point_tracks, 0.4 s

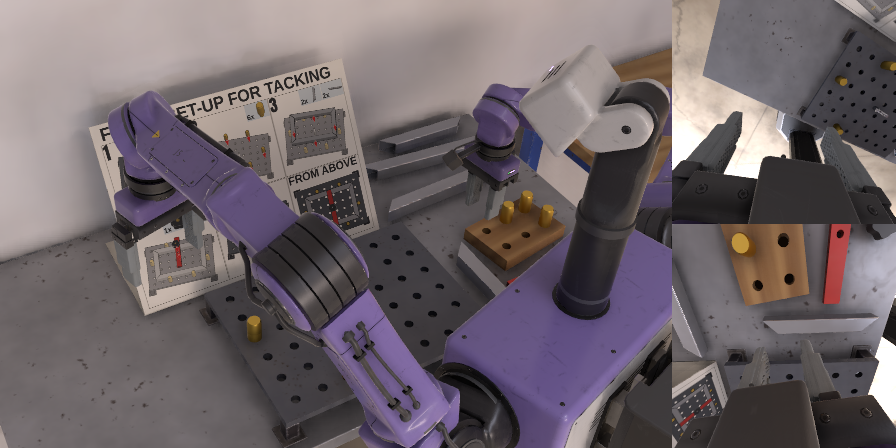R 270 -36 1665, -4 75 66, 62 54 -57, 38. L -233 42 1220, -3 75 67, 69 -46 55, 94. Base. Camera 1226, 3 -75 -66
0: (491.6, 151.4, 1.585)
1: (470.3, 195.4, 1.681)
2: (492.9, 212.0, 1.648)
10: (153.4, 185.7, 1.140)
11: (195.4, 234.5, 1.252)
12: (127.9, 275.2, 1.189)
base: (0.000, 0.000, 0.000)

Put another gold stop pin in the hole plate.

0: (517.8, 134.6, 1.665)
1: (496.7, 177.3, 1.761)
2: (518.8, 192.7, 1.728)
10: (153.4, 185.8, 1.140)
11: (195.3, 234.6, 1.252)
12: (127.8, 275.2, 1.189)
